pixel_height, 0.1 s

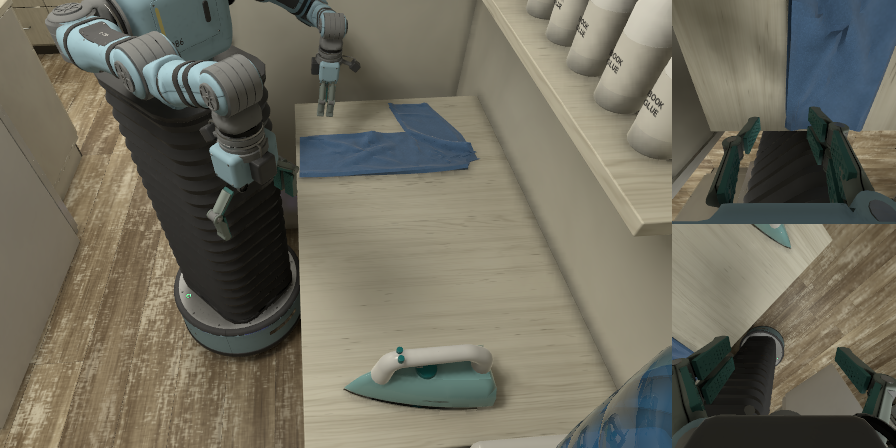R -129 553 509, 1 100 0, -65 1 -76, 120. L -36 791 1156, -11 99 0, 7 0 -100, 60. Camera 911, 0 75 66, 100 0 0

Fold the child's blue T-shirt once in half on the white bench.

R256211359 L325102123500500499500
